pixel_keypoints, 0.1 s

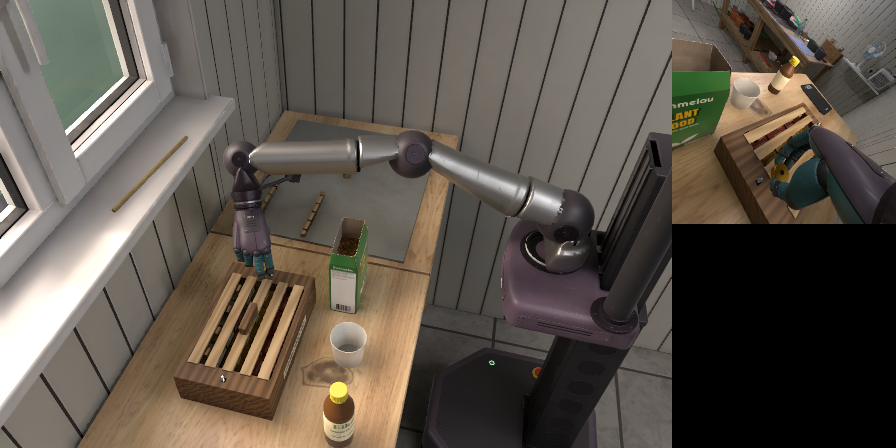R -156 92 1243, 0 72 69, 19 68 -71, 19, tips 16 28 124, 24 62 125, 7 63 126, -10 43 56, -22 41 51. Base. Camera 1052, -1 -72 -69

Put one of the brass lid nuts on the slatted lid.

R422504502427557497428569506t500513496i499495498m499493497r500500500l500500500 B500500500
